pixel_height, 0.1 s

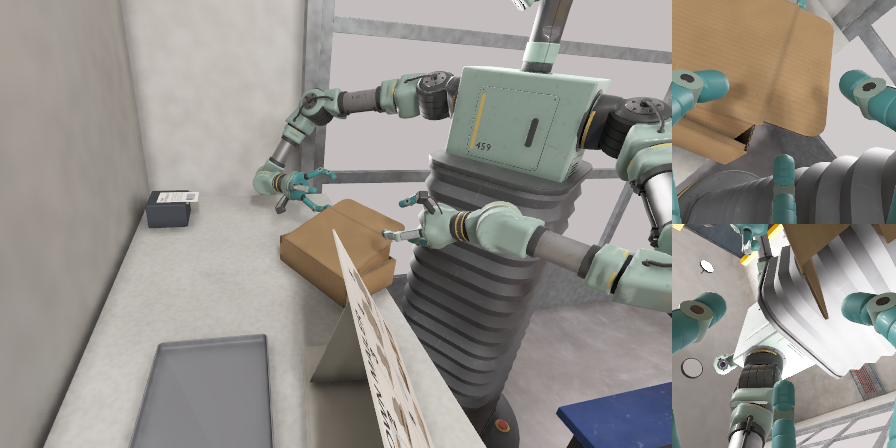R -3 392 994, 79 -13 -60, 61 31 73, 85, tips 0 -51 147, 44 25 146, -44 25 147. L 181 370 763, -58 39 71, 7 -85 52, 82, tips 0 49 146, 42 -25 146, -42 -24 147. Base. Camera 549, 4 44 90, 100 -8 0

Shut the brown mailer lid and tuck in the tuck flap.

R323191157500500500501t500500500i500500500m500500500 L401225179500500500499t500501500i500500500m500500500 B497497508
